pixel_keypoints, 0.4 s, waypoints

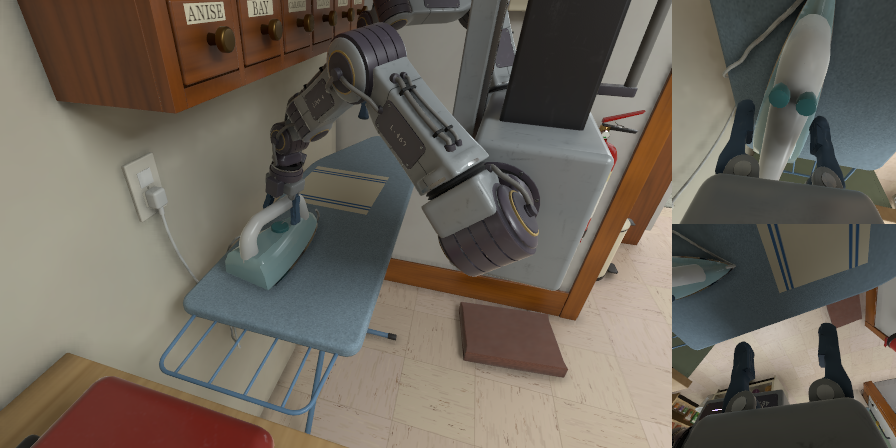R 82 -278 896, 0 84 54, 41 -49 77, 72. L -121 -28 824, -18 80 58, 84 43 -34, 62. Base. Camera 1412, 0 -84 -54

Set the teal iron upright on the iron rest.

L451409500453486509438475492 B500500500
